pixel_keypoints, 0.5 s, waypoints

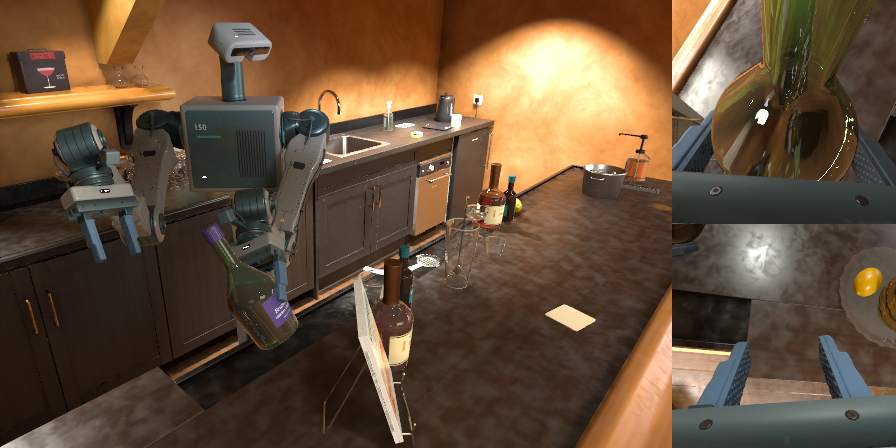R -388 49 841, 37 92 -11, -56 13 -82, 56. L -141 144 858, 14 86 -48, -84 36 40, 95. Camera 662, 0 -92 -38

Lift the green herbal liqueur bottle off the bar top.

R288390411343473443305501459 L418526501400626498444601503
